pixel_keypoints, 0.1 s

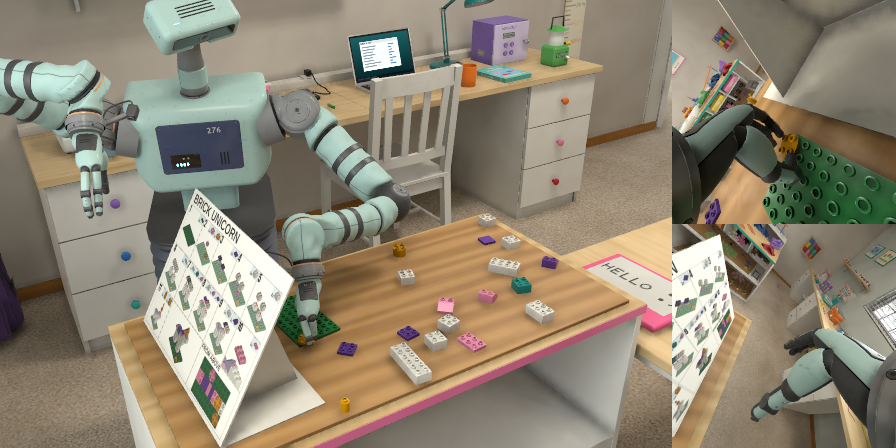R -408 -42 1158, 4 91 42, 14 41 -90, 81, tips 13 -10 103, 18 89 104, 3 89 105. L -55 223 1296, 4 90 43, -16 -42 89, 16, tips 14 -19 90, 14 -59 91, 5 -37 62. Base. Camera 797, -4 -89 -45

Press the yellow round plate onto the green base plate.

R252363500t500500500 L467590500470664498472677502t500499499i501505499m500500497 B500500500
